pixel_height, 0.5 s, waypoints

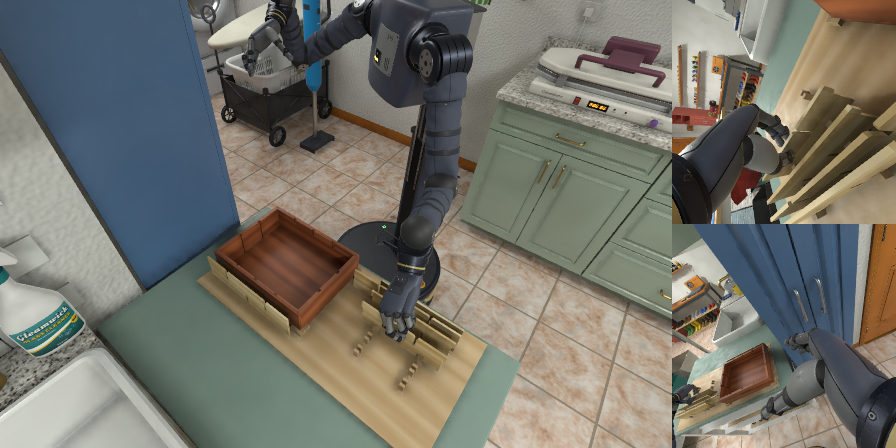R -181 404 1057, 36 54 -77, -93 13 -34, 96, tips 15 -12 123, 21 106 124, 4 106 125, -13 107 122, -28 104 102. L 158 734 410, 32 89 -32, 72 0 70, 10, tips 15 -35 124, 23 -59 125, 6 -60 125, -10 -40 66, -21 -39 59. Base. Camera 809, 1 70 71, 100 -1 0

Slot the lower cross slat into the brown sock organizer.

R269061405 L401330066500500500490t501487497i498505499m499506497r500500501l500500501 B500500500
